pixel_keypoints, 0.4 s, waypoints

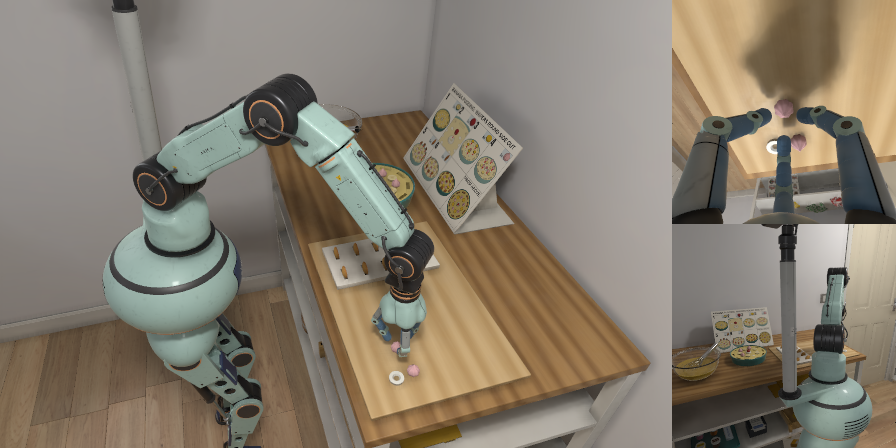R 136 250 1060, 0 77 64, 90 27 -34, 34, tips 0 -25 146, 22 12 147, -21 12 147. Base. Camera 921, 0 -77 -63

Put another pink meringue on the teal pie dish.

R564626523550673520570685522t500501500i500500500m499500500 B500500500
